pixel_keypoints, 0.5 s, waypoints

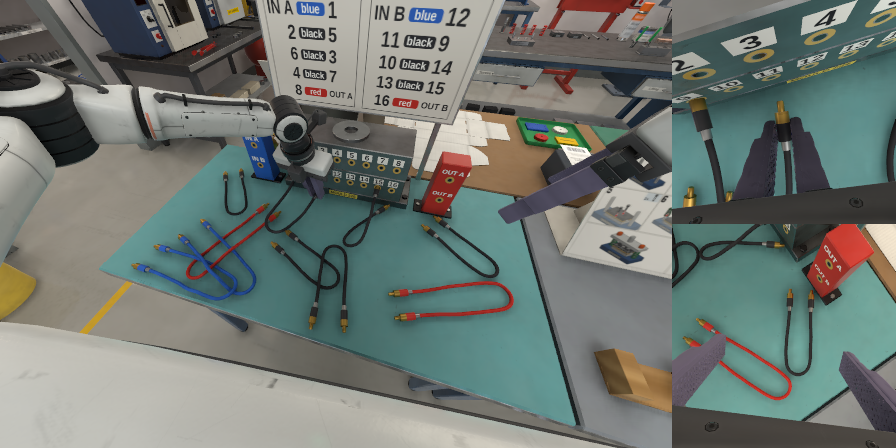R 315 -44 349, -18 35 92, 85 -42 32, 128. L -56 -90 639, 12 38 92, 91 33 -26, 16. Base. Head 10 52. Camera 1354, 0 -62 -79

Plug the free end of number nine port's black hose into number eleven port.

R813380499671485500724432500 L473402481485443490478442481 B500500500 E500500
